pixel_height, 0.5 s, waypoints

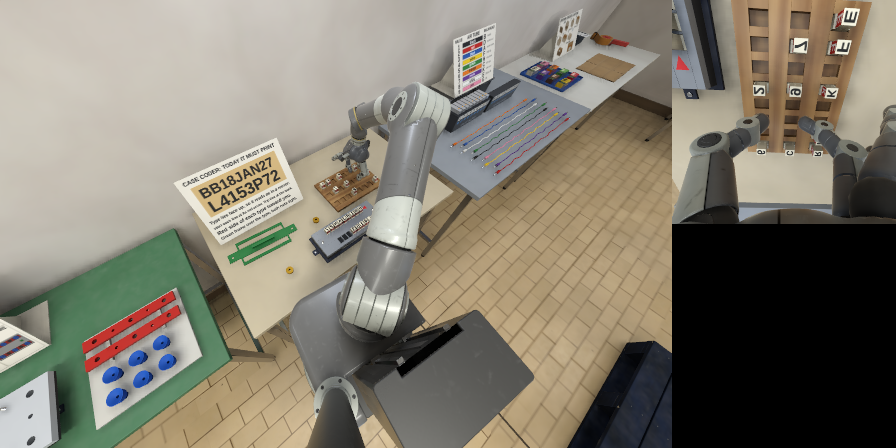R 87 771 763, -1 100 0, -60 -1 80, 39, tips 0 -32 176, 30 124 157, 0 30 178, -30 125 157. Base. Camera 871, 0 85 53, 100 0 0

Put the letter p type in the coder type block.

R354160085501500500501t500500500i500500500m500500500r500501499
